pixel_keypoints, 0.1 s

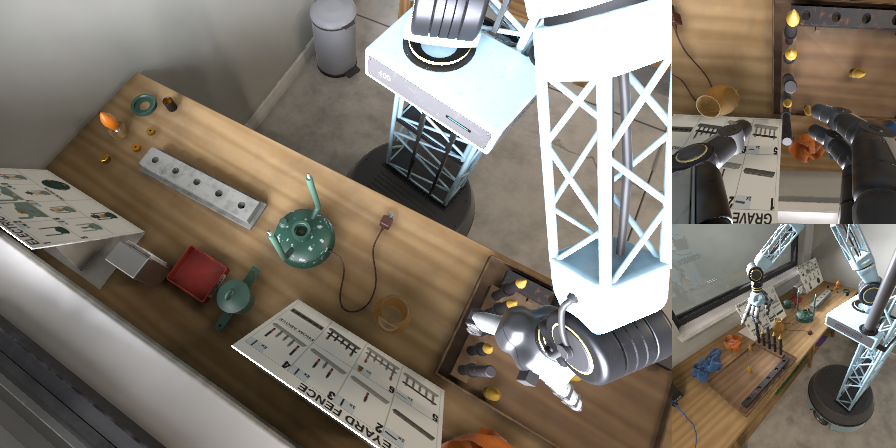R 299 212 645, 6 35 93, 85 47 -23, 77, tips 0 -56 176, 30 44 178, 0 44 178, -30 125 157. Base. Camera 974, -6 -36 -93

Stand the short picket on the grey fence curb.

R699678504645665501692703505t500510500i500497500m500497500r500500500
